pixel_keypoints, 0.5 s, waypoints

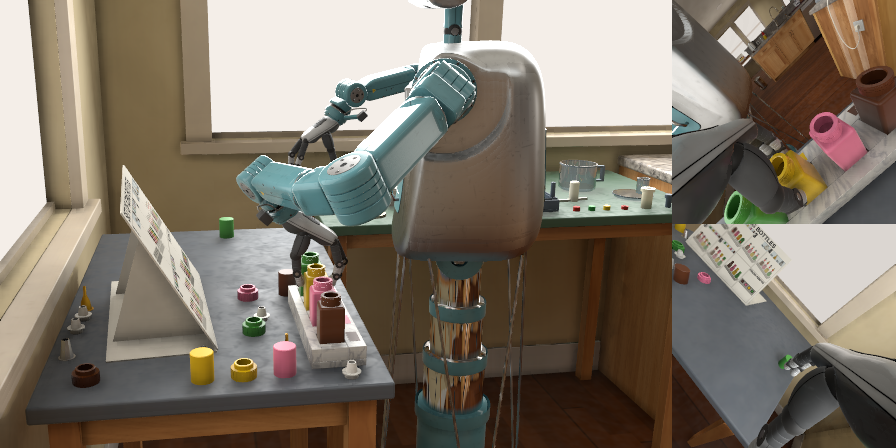R -55 -149 2076, -1 96 27, -95 8 -32, 96, tips 15 -12 123, 21 106 124, 4 106 125. L -35 105 1488, -1 96 26, -98 4 -17, 45, tips 14 -15 124, 20 -74 126, 4 -75 125. Base. Camera 588, 1 -96 -26

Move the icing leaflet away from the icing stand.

R479349500 L476450492456545488494540496t501505500i501492500m500493500 B500500500
